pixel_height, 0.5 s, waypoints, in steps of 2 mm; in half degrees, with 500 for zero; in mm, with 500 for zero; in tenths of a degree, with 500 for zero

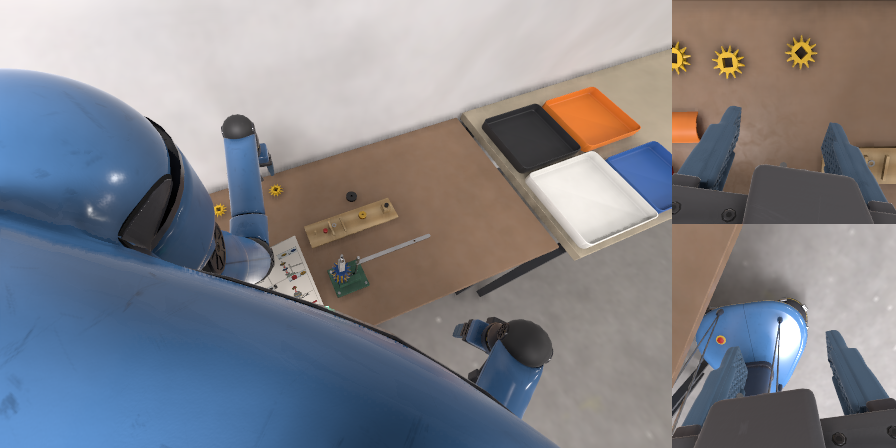R 329 750 71, 6 99 11, 88 0 -47, 70. L -243 749 562, -4 98 19, 98 1 19, 71. Base. Camera 1748, 0 89 45, 100 0 0

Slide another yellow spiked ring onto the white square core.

R473339499 L267173460492507498500 B500500500
